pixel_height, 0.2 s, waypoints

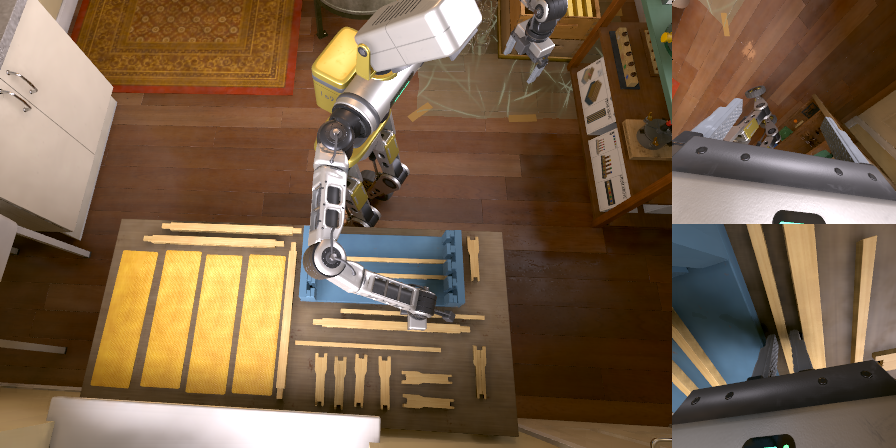R 173 1271 151, 0 100 0, -6 0 -100, 19. L 510 1043 864, 0 100 0, 45 0 -89, 110. Base. Camera 1293, -4 94 33, 100 5 0

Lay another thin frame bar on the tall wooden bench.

R408306047500500500500 L519063250 B500500500
